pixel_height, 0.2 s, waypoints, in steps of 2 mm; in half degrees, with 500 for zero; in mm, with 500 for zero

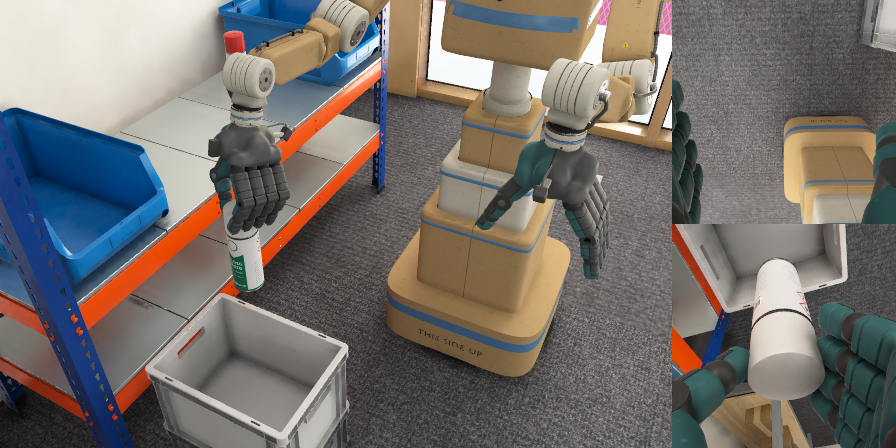R -207 714 972, -15 96 -23, 70 -6 -71, 53, tips 0 -40 179, 43 39 183, 14 39 183, -14 39 183, -43 38 183. L 331 652 804, 0 100 0, -87 0 49, 156, tips 0 97 180, 43 -93 183, 14 -93 183, -14 -93 183, -43 -93 183. Camera 1539, -1 61 79, 100 2 0

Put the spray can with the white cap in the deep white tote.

R240218402500500500485t500526492i500487497m500486497r500487497l500487497 L538244430501500500500
